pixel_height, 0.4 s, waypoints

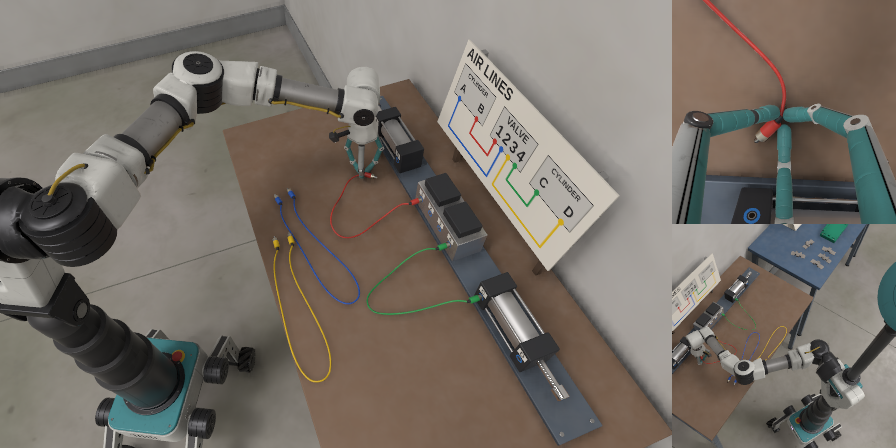R 35 954 847, 0 100 0, 11 0 99, 8, tips 0 -12 200, 5 3 200, -12 8 200. Base. Camera 968, -3 82 57, 100 4 0

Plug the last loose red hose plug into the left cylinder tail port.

R362170015500500500494t500504499i494497499m503497499 B500500500
